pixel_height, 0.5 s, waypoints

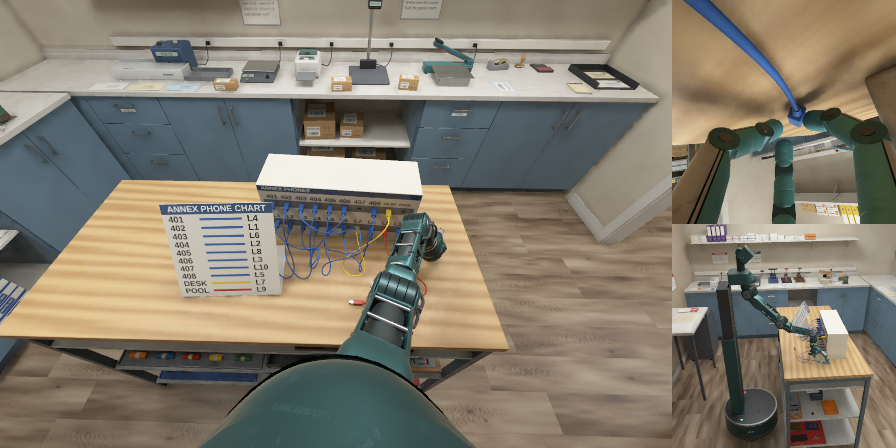R 329 731 536, 40 67 63, -32 -54 78, 20, tips 0 -10 153, 25 15 152, -14 8 152. Base. Head 0 50. Camera 758, 0 77 64, 100 0 0

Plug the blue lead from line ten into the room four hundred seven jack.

R432240030500500500500t500500500i500500500m501499499 B500500500
